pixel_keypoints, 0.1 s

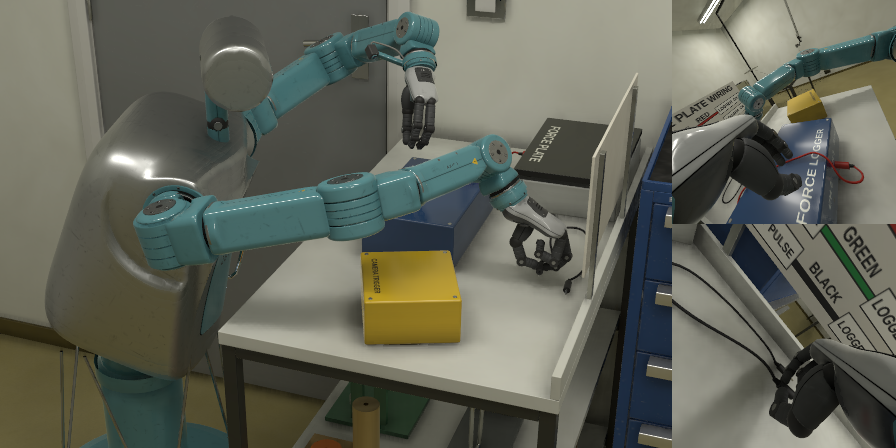R 347 83 1903, -2 94 34, 95 12 -29, 0, tips 18 35 105, 20 56 107, 7 45 62. L 141 -158 2097, -17 97 19, -32 -24 92, 24, tips 15 -27 124, 21 -66 125, 4 -66 125. Base. Camera 929, -2 -90 -43

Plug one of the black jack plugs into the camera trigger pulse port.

R704455495695554495704556496t501506497i501492496m500500500 L586278500t500500500i500500500m500500500 B500500500
